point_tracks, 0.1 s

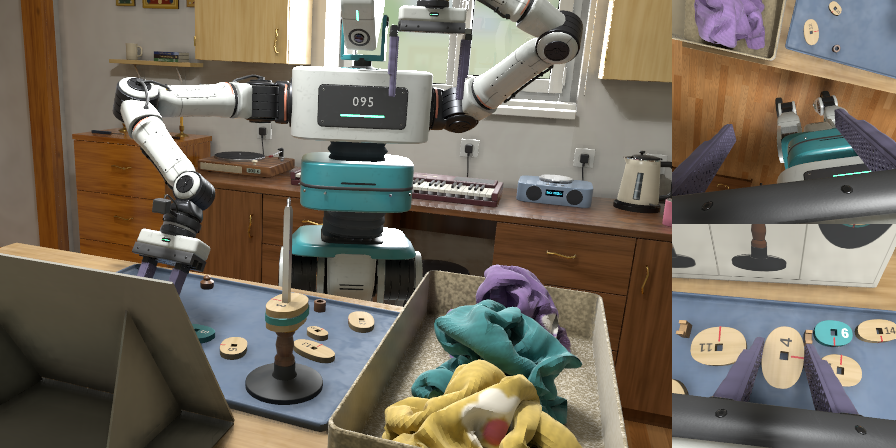R -335 176 1094, -28 91 -30, -90 -15 41, 51. L 186 -271 1304, -4 97 25, -100 -4 -3, 128. Base. Camera 514, 4 -97 -25
0: (166.4, 260.0, 1.129)
1: (157.6, 329.0, 1.079)
2: (125.7, 320.3, 1.108)
10: (429.8, 30.6, 1.273)
11: (389.3, 89.8, 1.301)
12: (460.7, 92.9, 1.306)
base: (0.000, 0.000, 0.000)

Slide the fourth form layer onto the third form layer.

0: (169.9, 240.5, 1.117)
1: (159.2, 308.9, 1.068)
2: (130.6, 301.6, 1.094)
